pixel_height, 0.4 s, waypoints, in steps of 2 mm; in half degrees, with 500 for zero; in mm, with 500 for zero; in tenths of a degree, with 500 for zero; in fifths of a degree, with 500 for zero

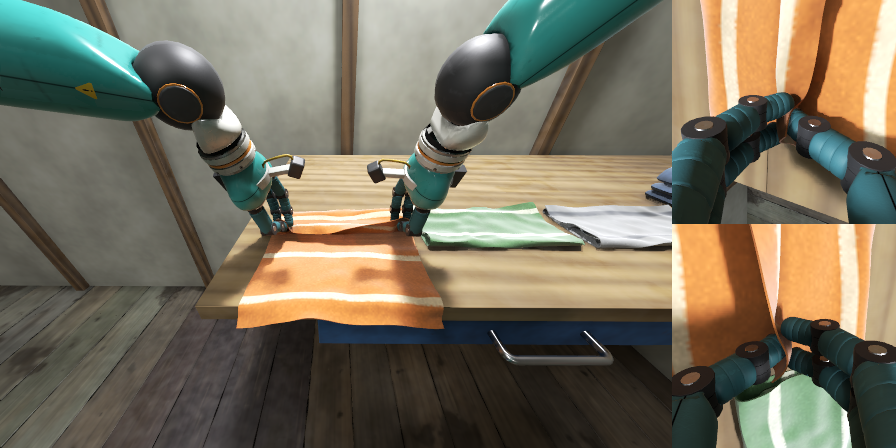R 120 212 345, -5 91 42, 0 -42 91, 0, tips 0 -5 143, 12 6 145, -12 8 145. L -98 212 346, 20 89 41, 0 42 -91, 0, tips 0 6 146, 12 -2 147, -12 -6 147. Base. Head 0 32. Camera 1066, 0 53 85, 100 0 0

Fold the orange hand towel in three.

R401222427t500507496i500494497m500494497 L280222426t500485493i500510494m500511494 B500500500 E500500
